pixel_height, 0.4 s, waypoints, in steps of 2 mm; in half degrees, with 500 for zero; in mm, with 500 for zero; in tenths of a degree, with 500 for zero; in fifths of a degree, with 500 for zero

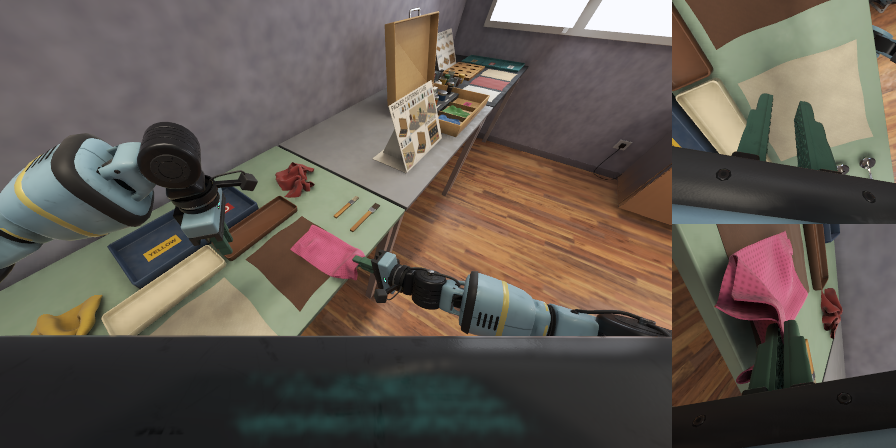R 64 568 353, -73 36 59, -28 -93 23, 3. L -231 381 279, -1 100 0, 26 0 -96, 21. Base. Head 0 49. Camera 1437, 0 75 66, 100 0 0

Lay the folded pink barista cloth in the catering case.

R346237471467499459497 L225243528 B500500500
